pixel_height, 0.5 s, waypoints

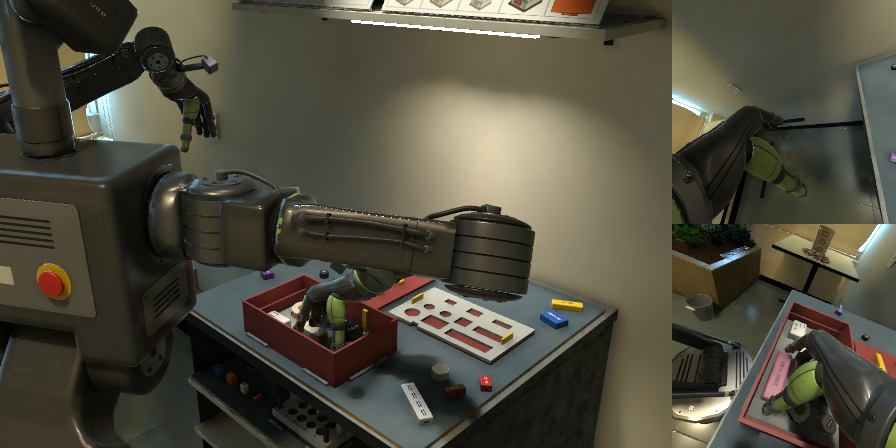R -44 600 928, -26 94 -24, -68 -1 74, 62, tips 15 -6 125, 15 98 126, 6 45 63, -10 42 56, -22 42 51. L -293 359 1337, 0 100 0, -28 0 -96, 96, tips 15 12 123, 21 -106 124, 4 -106 125, -13 -107 122, -28 -104 102. Base. Camera 640, -1 38 92, 100 2 0

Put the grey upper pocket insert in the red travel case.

R314315094500500500503t500499500i500503499m500498508r500499505l500498505 L197138281 B500500500
